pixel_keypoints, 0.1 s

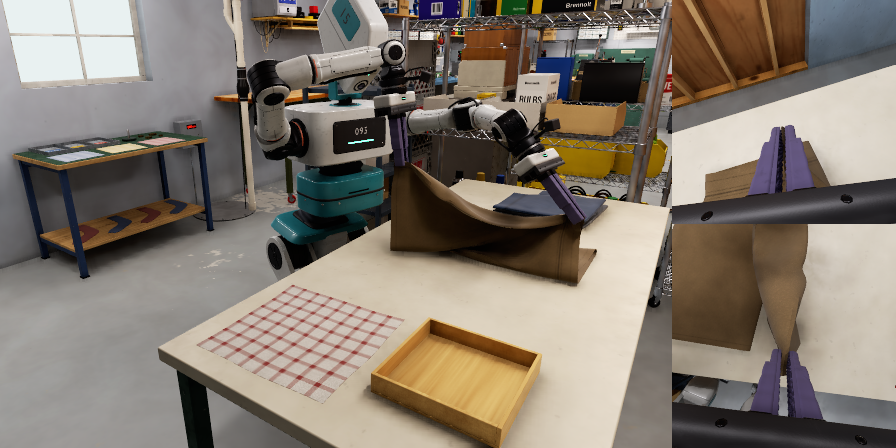R 166 -160 1214, 14 96 25, -59 28 -76, 9. L 535 -16 1062, 49 84 -24, -73 24 -64, 5. Base. Camera 499, -2 -94 -34

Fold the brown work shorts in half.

R559332501567403498562405503 L706423500737489502740486498 B500500500
